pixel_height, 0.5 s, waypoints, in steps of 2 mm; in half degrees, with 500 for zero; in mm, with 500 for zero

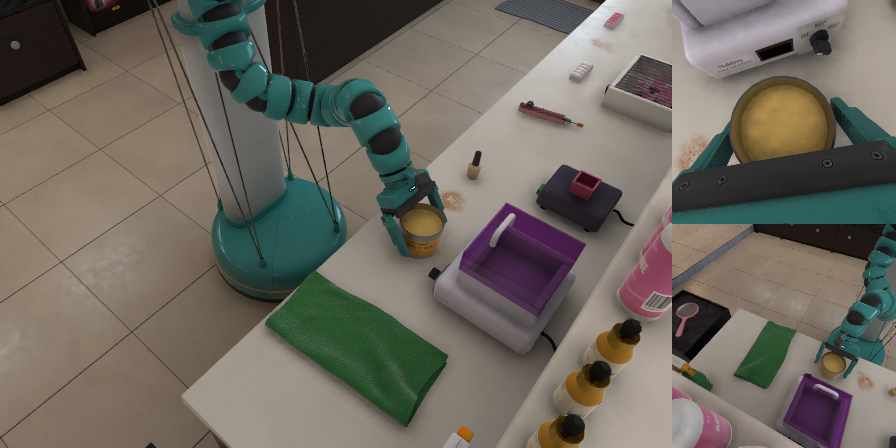R 171 790 650, 41 82 -40, -70 0 -71, 110. Camera 1683, -1 76 65, 100 1 0

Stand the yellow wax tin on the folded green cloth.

R422233447499500500469
